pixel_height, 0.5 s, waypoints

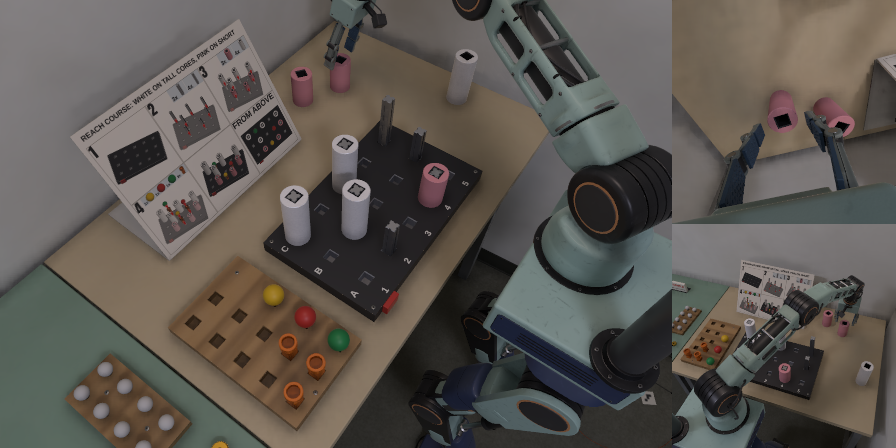R 13 821 1068, -19 97 14, -58 0 -81, 72. Camera 929, 0 82 57, 100 0 0

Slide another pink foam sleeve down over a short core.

R339065064501500501500
